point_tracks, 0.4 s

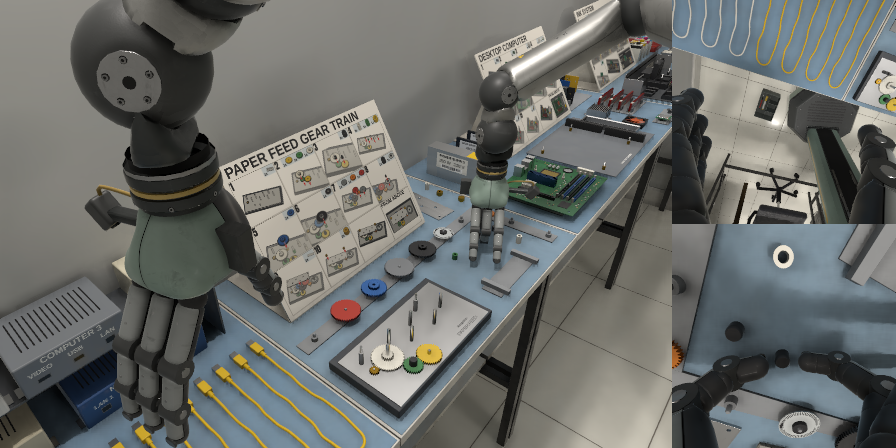R 320 25 1059, 4 86 51, -23 51 -83, 22, tips 0 -21 129, 23 102 129, 0 19 131, -23 102 129. L -98 102 410, 5 83 55, 49 -50 71, 126, tips 0 76 145, 23 -74 147, 0 -74 147, -23 -74 147. Base. Camera 1426, -5 -83 -55
0: (488.5, 185.1, 0.998)
1: (481.7, 229.4, 1.077)
2: (482.2, 239.7, 1.042)
3: (0.000, -0.021, 0.129)
4: (0.023, 0.102, 0.129)
5: (0.000, 0.019, 0.131)
6: (-0.023, 0.102, 0.129)
10: (187.4, 225.3, 0.344)
11: (269.7, 291.7, 0.462)
12: (152.7, 410.6, 0.358)
13: (0.000, 0.076, 0.145)
14: (0.023, -0.074, 0.147)
15: (0.000, -0.074, 0.147)
16: (-0.023, -0.074, 0.147)
base: (0.000, 0.000, 0.000)

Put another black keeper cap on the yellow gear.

0: (487.9, 186.2, 1.000)
1: (481.1, 230.3, 1.080)
2: (481.6, 240.6, 1.044)
4: (0.023, 0.102, 0.130)
10: (187.4, 225.2, 0.344)
11: (269.7, 291.6, 0.462)
12: (152.9, 410.4, 0.358)
